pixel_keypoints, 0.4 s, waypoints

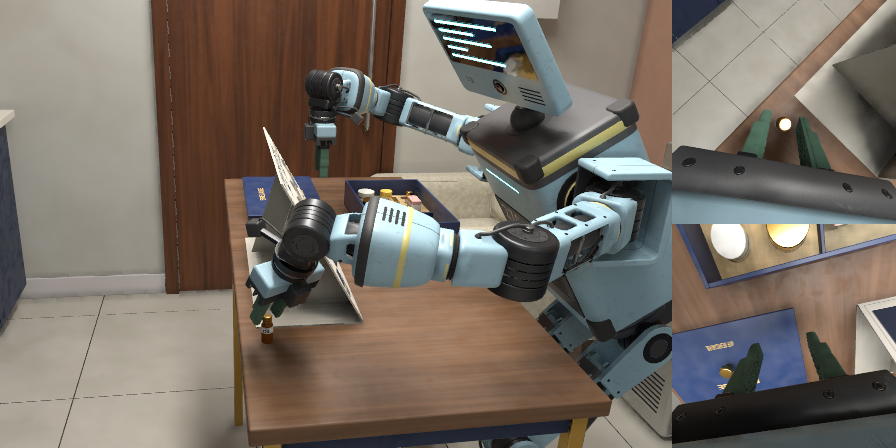R -37 -138 1676, -4 94 35, 18 35 -92, 55. L -114 147 1108, -37 66 65, 74 -21 64, 32. Base. Camera 589, 4 -94 -35

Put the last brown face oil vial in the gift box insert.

R486346500 L453566504442627504417640504 B500500500
